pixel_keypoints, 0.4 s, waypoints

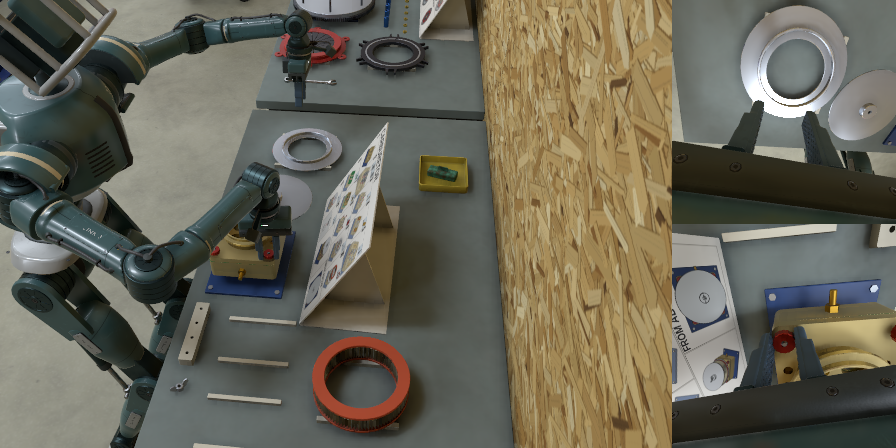R -149 64 1521, 1 73 68, -100 3 -2, 24. L -98 -348 1901, -1 84 55, -10 54 -83, 43. Base. Camera 2019, -1 -73 -68

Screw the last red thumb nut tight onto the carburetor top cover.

R428481501435544497429537505 L463249500 B500500501
